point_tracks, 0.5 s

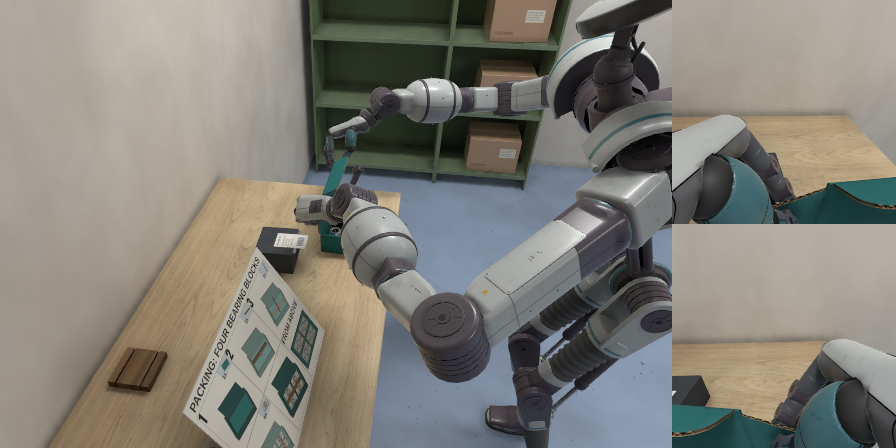R 3 -190 1647, -16 99 2, -96 -16 22, 1, tips 22 46 154, 30 66 156, 6 68 155. L -49 -20 1431, 9 25 96, 99 6 -11, 0, tips 21 -47 154, 30 -67 156, 6 -68 155. Base. Camera 1018, -1 -79 -61
0: (342.1, 126.7, 1.645)
1: (339.1, 164.2, 1.645)
2: (332.8, 163.3, 1.649)
3: (0.022, 0.046, 0.154)
4: (0.030, 0.066, 0.156)
5: (0.006, 0.068, 0.155)
10: (311.5, 203.3, 1.315)
11: (321.0, 215.9, 1.430)
12: (313.7, 215.4, 1.432)
13: (0.021, -0.047, 0.154)
14: (0.030, -0.067, 0.156)
15: (0.006, -0.068, 0.155)
base: (0.000, 0.000, 0.000)

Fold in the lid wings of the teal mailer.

0: (353.1, 129.7, 1.629)
1: (341.6, 166.1, 1.636)
2: (336.6, 164.2, 1.646)
3: (0.023, 0.064, 0.146)
4: (0.029, 0.054, 0.150)
5: (0.006, 0.063, 0.152)
10: (326.6, 202.1, 1.317)
11: (324.4, 214.6, 1.434)
12: (317.5, 215.8, 1.430)
13: (0.023, -0.065, 0.147)
14: (0.029, -0.055, 0.150)
15: (0.006, -0.063, 0.151)
